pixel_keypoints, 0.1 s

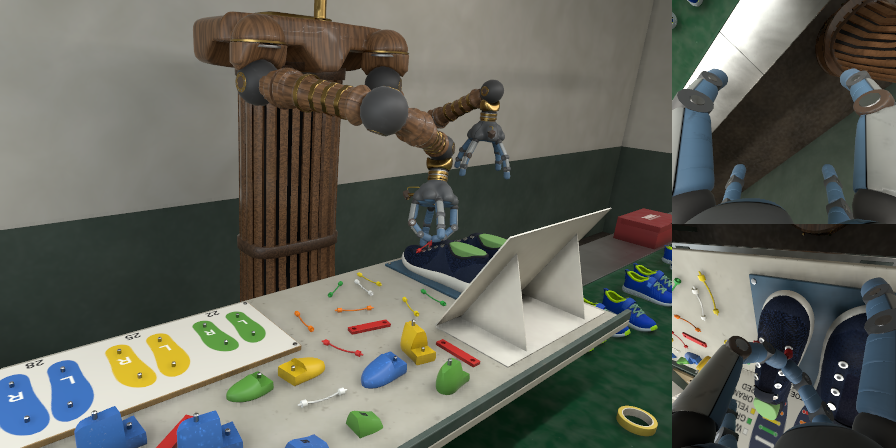R 278 51 1420, -13 98 -12, 99 13 -1, 0, tips 0 -8 163, 131 0 168, 0 9 163, -131 0 169. L 544 -206 1824, -5 95 31, -79 15 -60, 195, tips 0 110 179, 110 0 179, 0 -110 179, -110 0 179. Base. Camera 557, 4 -95 -31

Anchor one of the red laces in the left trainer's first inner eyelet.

R597467500t500503498i500500500m500497498r500500500 L647369500 B500500500
